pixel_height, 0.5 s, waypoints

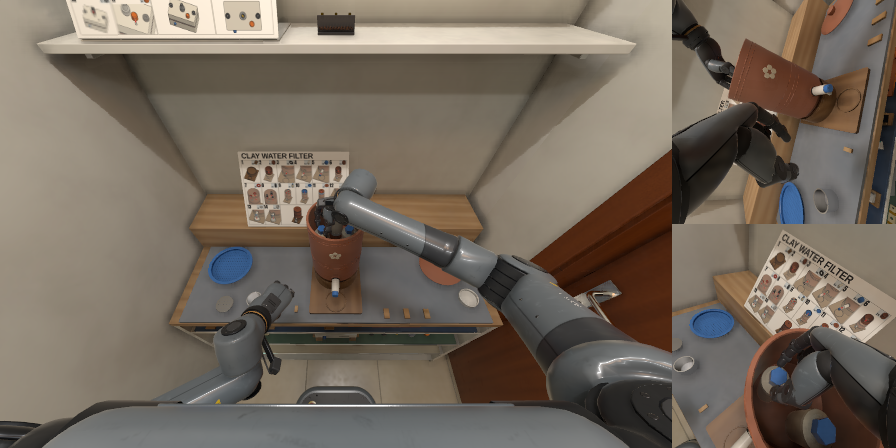R -40 546 445, -20 95 -26, -39 16 91, 17, tips 17 24 124, 26 69 125, 6 44 75, -13 40 66. L -165 622 238, -30 89 34, -58 11 -81, 20, tips 17 -21 124, 26 -72 125, 6 -44 74, -13 -40 66. Base. Head 0 50. Camera 875, 0 77 64, 100 0 0

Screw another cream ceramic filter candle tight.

R322226329500481500499t500501500i500500500m500500499r500500499 L276301253500500500501t500501500i500499500m500500500r500499499 B500500500 E501500
